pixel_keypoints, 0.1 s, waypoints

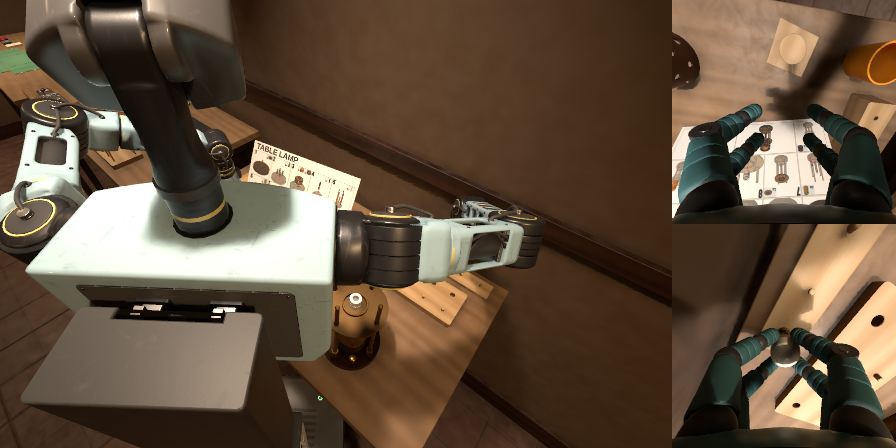R 363 107 1014, -3 69 73, -18 71 -68, 11, tips 18 -12 132, 19 14 132, -19 16 131, -19 -14 131. L -314 -51 952, -4 68 73, -83 -44 36, 45, tips 19 31 131, 19 -30 131, -19 -31 131, -19 31 131. Base. Camera 857, 2 -69 -72

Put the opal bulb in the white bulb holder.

R621508492609541489610547496t500504497i500493497m500494497r500506497 L389428501390467502407482498t500499500i500500500m500501500r500500500 B501500500
